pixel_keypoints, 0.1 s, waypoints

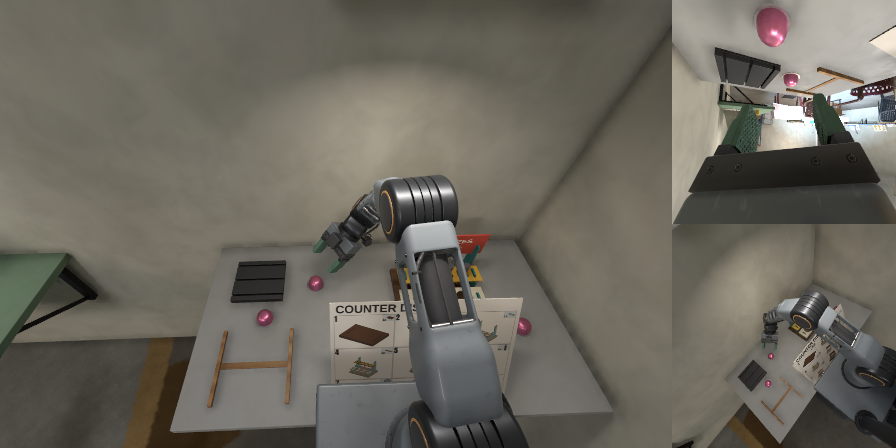R -28 101 848, -59 72 37, 57 70 -44, 66. Base. Camera 1620, 0 -68 -73

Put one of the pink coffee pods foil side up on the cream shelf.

R503524559470549548483581536 B500500500
